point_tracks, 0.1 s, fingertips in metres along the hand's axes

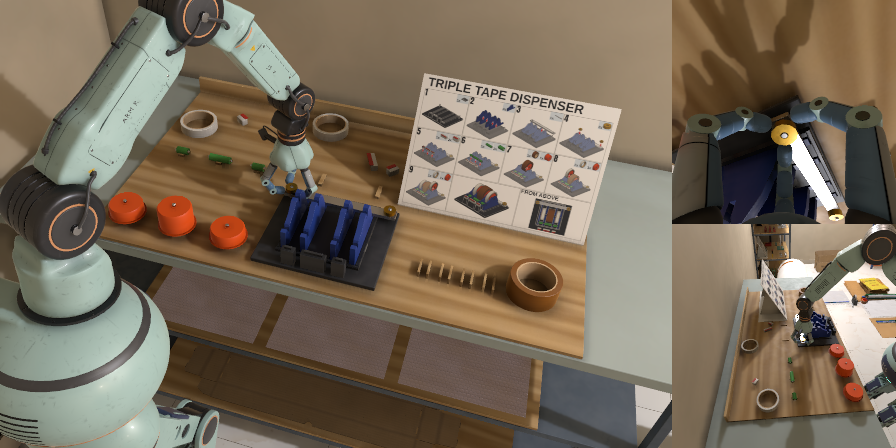R -101 -75 1511, -4 72 69, 95 -18 24, 34, tips 0 -24 131, 27 0 131, -21 13 131. Base. Camera 1035, 3 -72 -69
0: (290.5, 148.2, 1.429)
1: (279.3, 192.3, 1.505)
2: (302.2, 188.4, 1.518)
3 thumb: (0.000, -0.024, 0.131)
4 index: (0.027, 0.000, 0.131)
5 middle: (-0.021, 0.013, 0.131)
base: (0.000, 0.000, 0.000)

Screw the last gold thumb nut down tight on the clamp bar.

0: (290.8, 147.4, 1.428)
1: (279.5, 191.5, 1.504)
2: (302.5, 187.6, 1.517)
4 index: (0.026, 0.004, 0.132)
